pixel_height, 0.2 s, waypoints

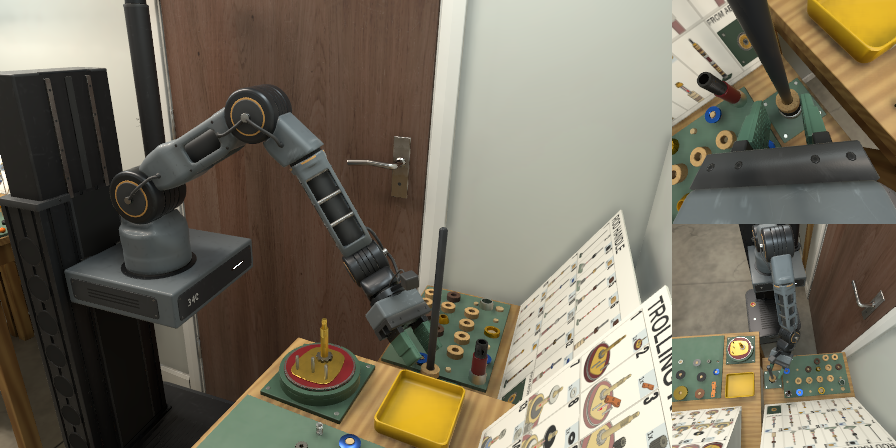R 152 501 679, 49 56 -67, -81 0 -59, 40. Base. Camera 567, 0 37 93, 100 -1 0

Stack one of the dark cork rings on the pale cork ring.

R419336065500493500504
